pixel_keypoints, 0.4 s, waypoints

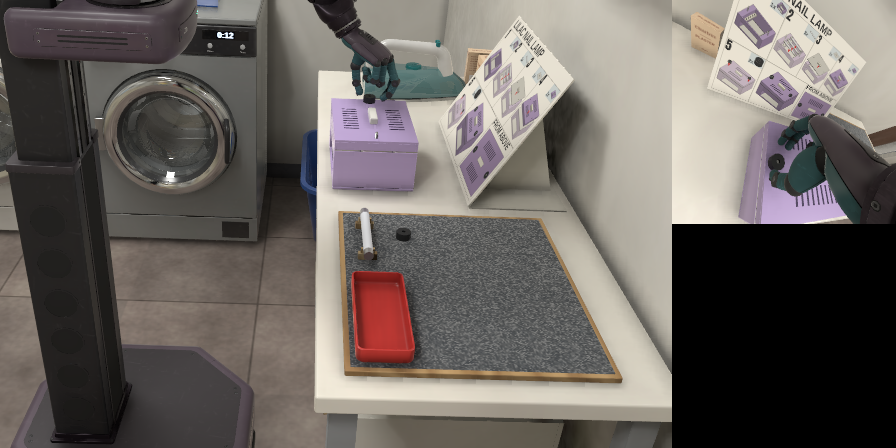R 77 -280 1588, -5 86 52, 94 21 -26, 39, tips 15 19 124, 23 74 125, 6 74 125, -10 40 66, -22 39 60. Base. Camera 685, 5 -86 -50

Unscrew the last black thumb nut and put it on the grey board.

R537218501530295509535309491t500499500i500500500m500500500r500500500l500500500 B500500500
